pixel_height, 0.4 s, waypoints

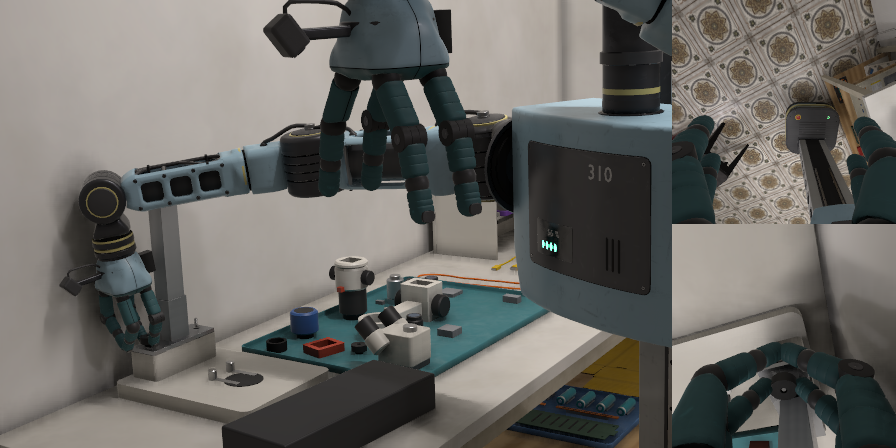R -319 483 1545, 11 99 8, -62 1 78, 0, tips 18 -7 127, 19 4 126, -19 17 131, -19 -17 130. L 35 137 771, 0 100 0, -47 0 88, 112, tips 19 66 131, 19 -66 131, -19 -66 131, -19 66 131. Base. Camera 567, -1 20 98, 100 5 0

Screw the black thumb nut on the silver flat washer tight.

R135338084501515501501t500504498i500494496m500479490r500521491 L394187430500500500500 B500500500
